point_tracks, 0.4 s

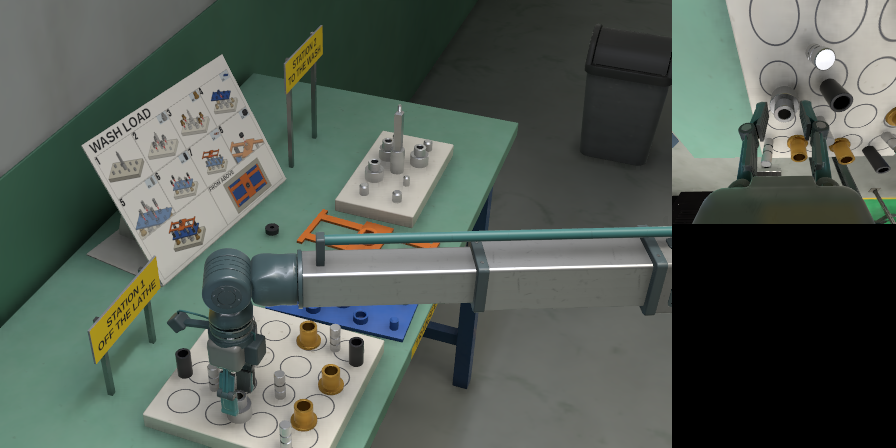R -152 263 1490, 0 81 59, 36 -55 75, 40. Base. Camera 1138, 0 -81 -59
0: (231.5, 336.4, 1.419)
1: (227.8, 407.3, 1.467)
2: (244.9, 380.3, 1.513)
base: (0.000, 0.000, 0.000)

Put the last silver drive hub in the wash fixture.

0: (231.8, 338.1, 1.421)
1: (233.8, 399.7, 1.484)
2: (239.6, 390.6, 1.500)
